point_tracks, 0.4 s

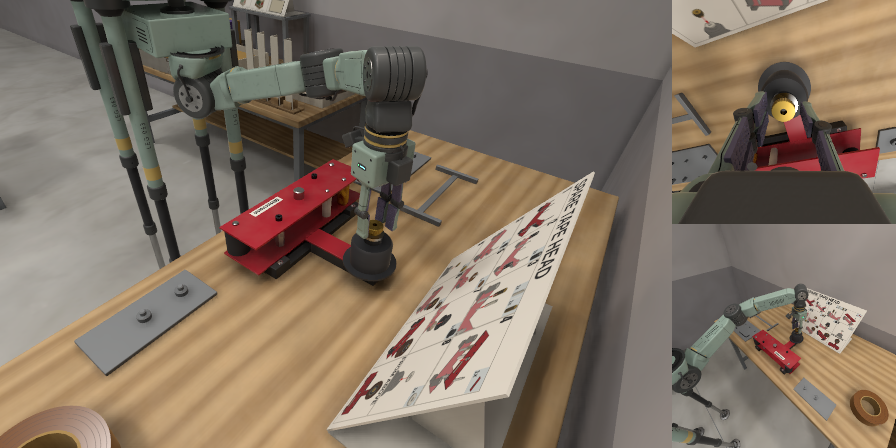R 67 -4 655, -3 79 61, -79 36 -50, 42. Base. Camera 522, 5 -79 -61
0: (381.7, 158.2, 0.582)
1: (387.1, 214.4, 0.671)
2: (360.4, 227.3, 0.640)
base: (0.000, 0.000, 0.000)

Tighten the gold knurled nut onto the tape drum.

0: (382.0, 158.3, 0.582)
1: (384.1, 212.7, 0.675)
2: (363.6, 229.3, 0.636)
